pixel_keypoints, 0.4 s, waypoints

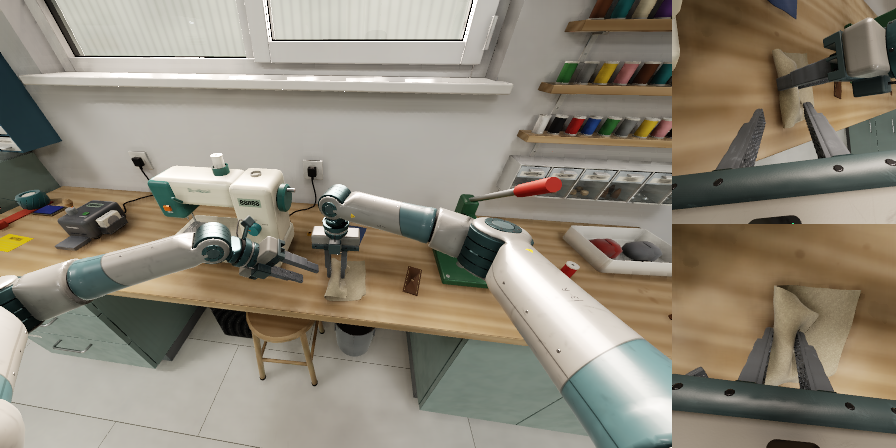R 0 152 730, 0 80 60, 100 5 -7, 31. L -83 139 658, 70 38 61, 70 -52 -48, 56. Base. Camera 588, 0 -80 -61

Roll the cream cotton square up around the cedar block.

R521527485497561474509569490 L433554500480562497460581503 B500500500
